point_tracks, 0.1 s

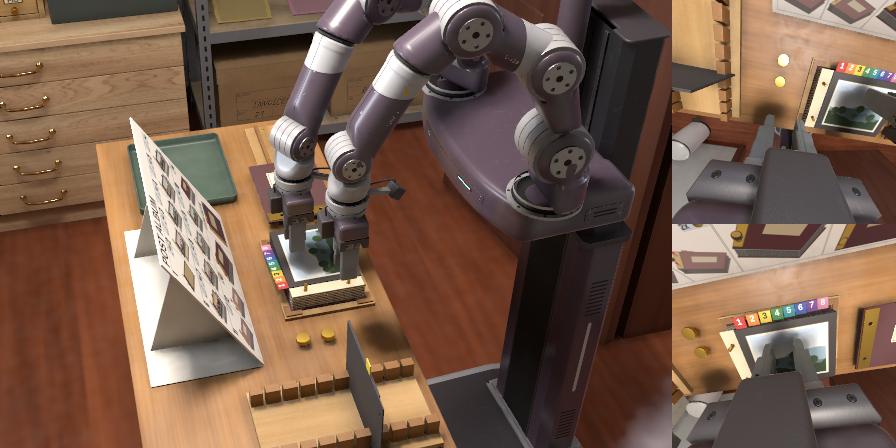R -76 27 1835, -2 77 64, -27 -62 74, 28. L 16 69 1684, -2 77 63, -26 -61 74, 28. Base. Camera 2129, 2 -78 -63
0: (293.1, 185.7, 1.759)
1: (296.7, 246.1, 1.817)
2: (290.4, 229.7, 1.853)
10: (346.1, 208.4, 1.608)
11: (340.6, 255.1, 1.702)
12: (348.3, 273.5, 1.666)
base: (0.000, 0.000, 0.000)

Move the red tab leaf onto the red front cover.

0: (295.0, 199.2, 1.730)
1: (298.6, 260.4, 1.788)
2: (292.2, 243.7, 1.824)
10: (355.0, 220.7, 1.571)
11: (347.4, 268.7, 1.664)
12: (355.7, 287.6, 1.628)
